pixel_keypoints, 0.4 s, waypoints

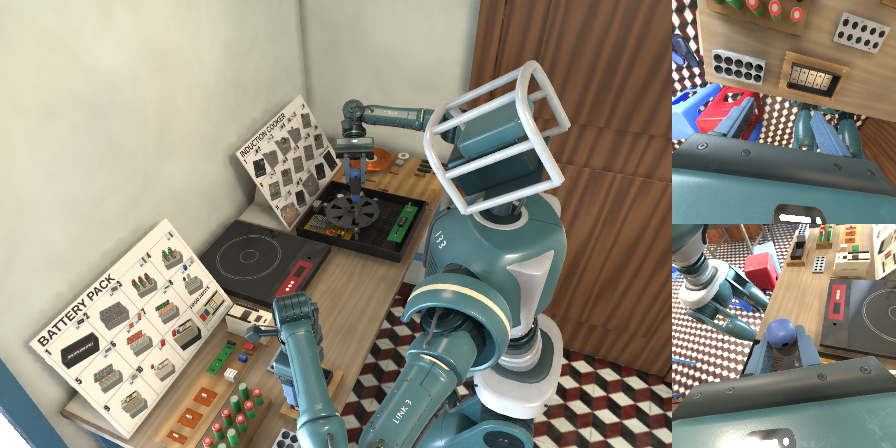R 54 -126 1444, 1 96 -27, -100 2 5, 32. L -65 312 1019, 4 77 64, 40 -60 69, 80. Base. Camera 1856, -4 -77 -64

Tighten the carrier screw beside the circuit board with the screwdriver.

R518379504522437505515437505
